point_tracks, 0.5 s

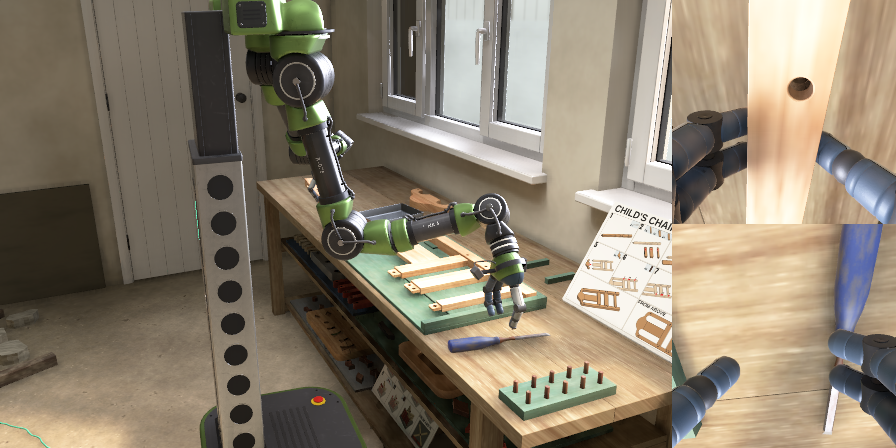R 380 207 1441, 3 95 32, -32 -29 90, 52, tips 0 -35 145, 12 34 147, -12 34 146. L -51 -104 2528, -1 90 44, -97 11 -23, 29, tips 0 23 144, 12 -24 146, -12 -24 146. Base. Camera 774, -3 -95 -32
0: (506.3, 265.3, 1.403)
1: (512.3, 321.3, 1.409)
2: (494.4, 307.8, 1.473)
3: (0.000, -0.035, 0.145)
4: (0.012, 0.034, 0.147)
5: (-0.012, 0.034, 0.146)
10: (322.1, 168.6, 2.475)
11: (316.1, 197.5, 2.522)
12: (328.2, 196.3, 2.534)
13: (0.000, 0.023, 0.144)
14: (0.012, -0.024, 0.146)
15: (-0.012, -0.024, 0.146)
base: (0.000, 0.000, 0.000)

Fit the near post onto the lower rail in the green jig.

0: (506.3, 265.4, 1.402)
1: (512.3, 321.4, 1.409)
2: (494.4, 307.8, 1.473)
5: (-0.012, 0.034, 0.147)
10: (322.3, 167.2, 2.471)
11: (318.3, 195.9, 2.520)
12: (326.8, 195.1, 2.528)
13: (0.000, -0.009, 0.129)
14: (0.012, 0.003, 0.135)
15: (-0.012, 0.003, 0.136)
